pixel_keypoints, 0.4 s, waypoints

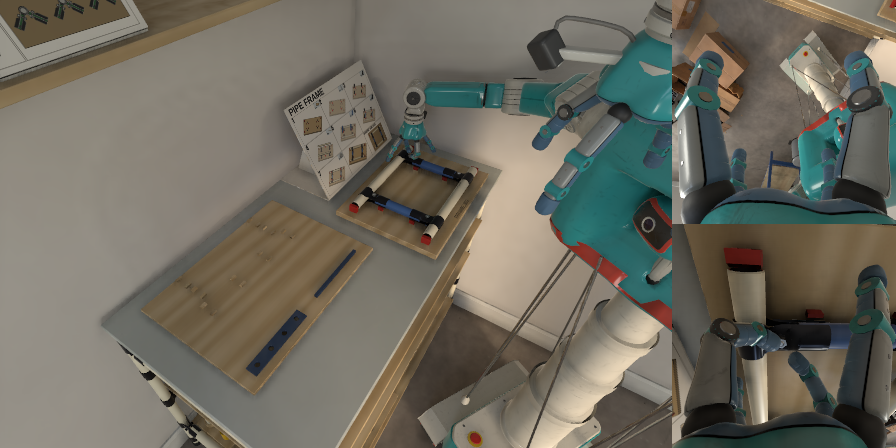R 248 -229 1326, 5 74 67, 26 64 -73, 15, tips 0 -14 110, 82 0 119, 0 15 111, -79 0 120. L 247 -41 366, 0 72 70, -45 -62 64, 126, tips 0 73 123, 73 0 123, 0 -73 123, -73 0 123. Base. Camera 1616, 0 -72 -70

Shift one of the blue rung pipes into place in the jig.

R592340465585387467588393472t500500501i509500494m500499500r485500491 L844231500 B500500500
